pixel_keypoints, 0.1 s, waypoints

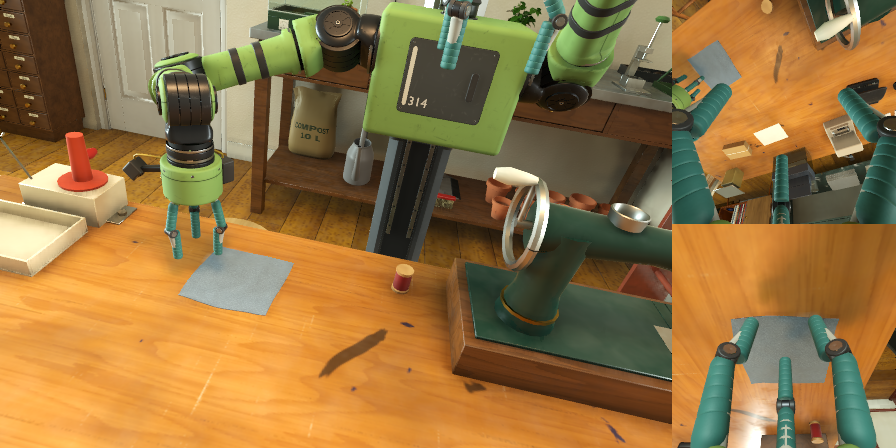R -220 30 683, -11 84 53, -32 -54 78, 55. L 140 -163 440, -13 83 53, 98 20 -7, 102. Camera 472, 13 -83 -53

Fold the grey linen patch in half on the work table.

R358444519364558527361526507 L677097500
